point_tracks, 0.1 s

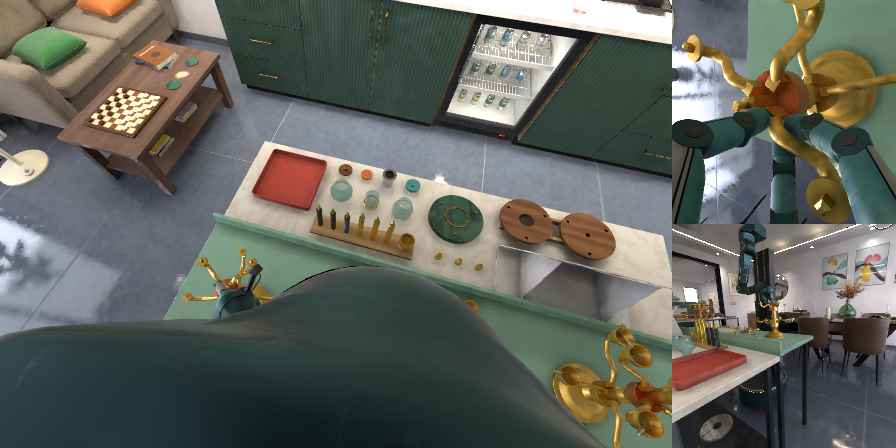R -256 182 714, -44 1 90, 53 81 25, 8, tips 0 -22 154, 8 4 154, -6 3 152. Base. Camera 1719, 0 -46 -89
0: (237.3, 310.3, 0.606)
1: (227.1, 293.1, 0.711)
2: (234.2, 301.6, 0.718)
3: (0.000, -0.022, 0.154)
4: (0.008, 0.004, 0.154)
5: (-0.006, 0.003, 0.152)
base: (0.000, 0.000, 0.000)

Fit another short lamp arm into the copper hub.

0: (237.4, 310.4, 0.608)
1: (228.3, 294.5, 0.713)
2: (233.4, 300.6, 0.718)
3: (0.000, -0.021, 0.153)
4: (0.004, 0.003, 0.152)
5: (-0.002, 0.001, 0.150)
